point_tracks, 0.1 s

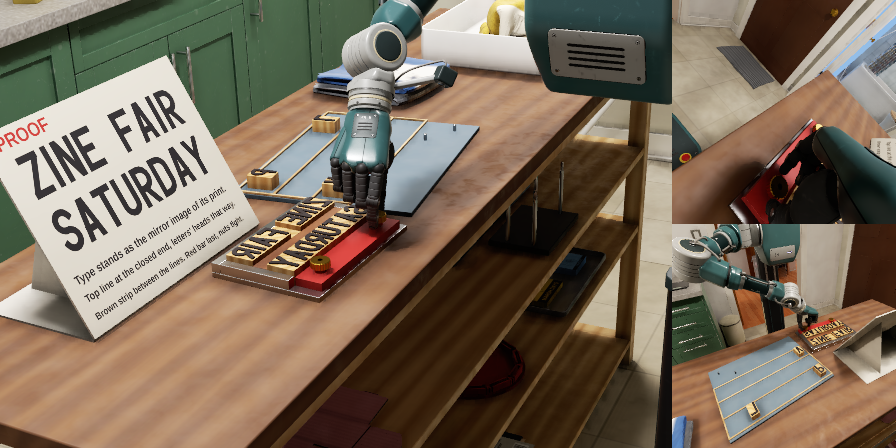R 55 -16 1532, 5 91 41, -21 41 -89, 17, tips 15 24 124, 15 70 125, 6 43 74, -10 40 66, -22 40 58. Base. Camera 664, -5 -91 -41
0: (372.1, 128.8, 1.482)
1: (377.4, 206.1, 1.548)
2: (372.5, 217.2, 1.515)
3: (0.015, 0.024, 0.124)
4: (0.015, 0.070, 0.125)
5: (0.006, 0.043, 0.074)
6: (-0.010, 0.040, 0.066)
7: (-0.022, 0.040, 0.058)
base: (0.000, 0.000, 0.000)

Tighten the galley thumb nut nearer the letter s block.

0: (372.5, 128.8, 1.482)
1: (375.9, 206.5, 1.548)
2: (375.0, 217.0, 1.516)
3: (0.016, 0.026, 0.124)
4: (0.015, 0.069, 0.125)
6: (-0.010, 0.041, 0.066)
7: (-0.021, 0.039, 0.060)
